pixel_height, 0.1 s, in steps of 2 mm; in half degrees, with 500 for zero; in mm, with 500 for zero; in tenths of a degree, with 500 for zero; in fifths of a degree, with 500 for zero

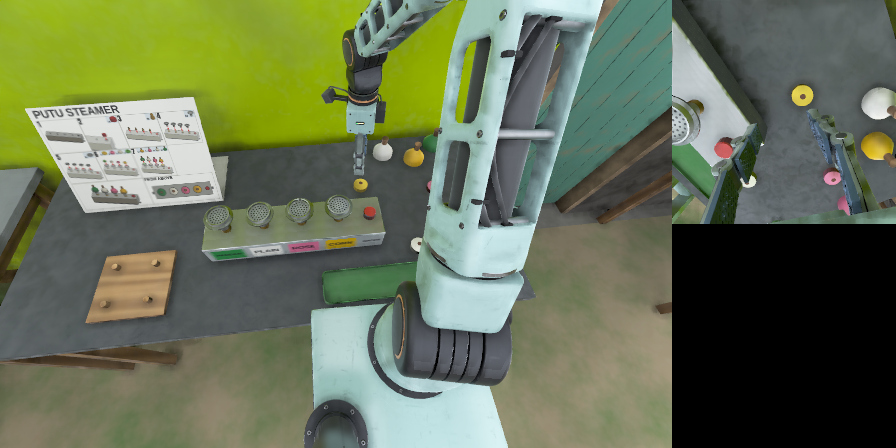R 66 558 523, 5 100 -2, 15 2 99, 62. Base. Head -4 60. Camera 1530, 0 87 50, 100 0 0

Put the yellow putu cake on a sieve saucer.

R362161463502500503500 B500500500
